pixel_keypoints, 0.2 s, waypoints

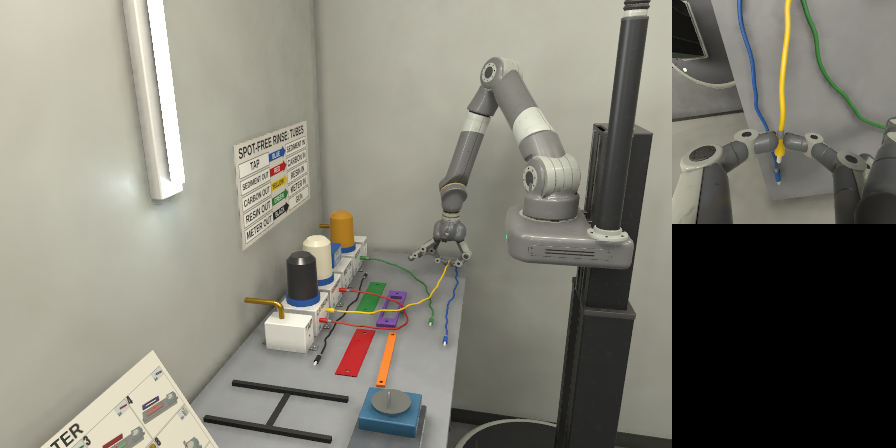R 400 145 1860, 1 93 37, -90 -15 41, 4, tips 0 -19 157, 30 126 155, 0 9 160, -30 115 165. Base. Camera 1570, -3 -95 -30

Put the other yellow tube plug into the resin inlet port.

R607497495607542498603543495t500517491i500500500m500474481r500504496
